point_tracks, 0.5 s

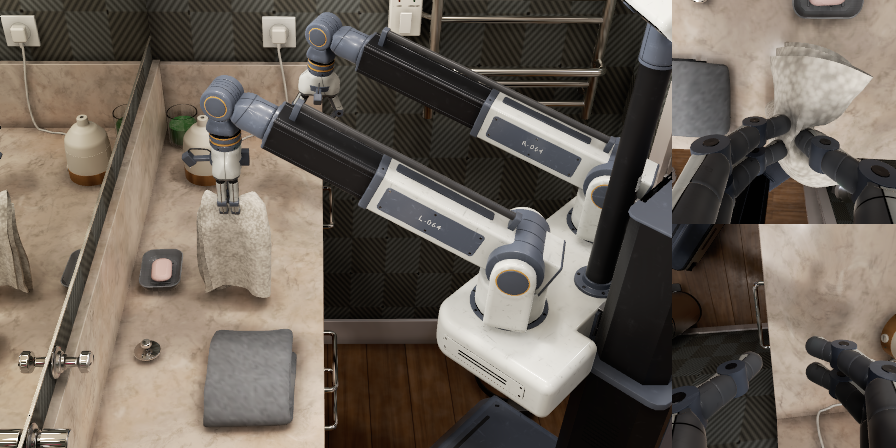R -48 -232 2050, -9 75 66, -100 -6 -7, 34, tips 0 -26 146, 12 25 147, -12 25 147. L -207 -35 1724, -1 78 62, -2 -62 78, 3, tips 0 17 145, 12 -3 145, -12 -4 146. Camera 1308, 1 -78 -63
0: (318.5, 79.5, 1.971)
1: (326.0, 124.3, 2.052)
2: (303.0, 122.7, 2.048)
3: (0.000, -0.026, 0.146)
4: (0.012, 0.025, 0.147)
5: (-0.012, 0.025, 0.147)
10: (225.8, 154.7, 1.649)
11: (230.3, 201.8, 1.733)
12: (229.4, 209.0, 1.715)
13: (0.000, 0.017, 0.145)
14: (0.012, -0.003, 0.145)
15: (-0.012, -0.004, 0.146)

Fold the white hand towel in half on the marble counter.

0: (318.6, 79.5, 1.971)
1: (326.1, 124.2, 2.052)
2: (302.9, 122.7, 2.048)
10: (225.9, 154.6, 1.649)
11: (230.3, 202.2, 1.732)
12: (229.5, 208.4, 1.717)
13: (0.000, -0.014, 0.127)
14: (0.012, 0.019, 0.133)
15: (-0.012, 0.020, 0.132)
